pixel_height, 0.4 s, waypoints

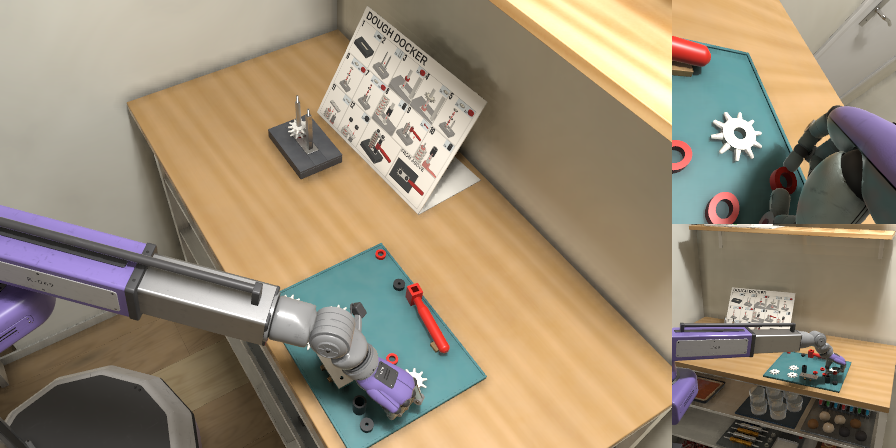R 105 1147 514, 0 100 0, 93 0 -36, 3, tips 17 30 104, 18 63 104, 6 33 76, -8 29 69, -17 31 61. Base. Camera 1172, 0 78 63, 100 0 0

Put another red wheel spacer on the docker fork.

R388383053500494500497t500501499i500498499m500500500r500500499l501500501
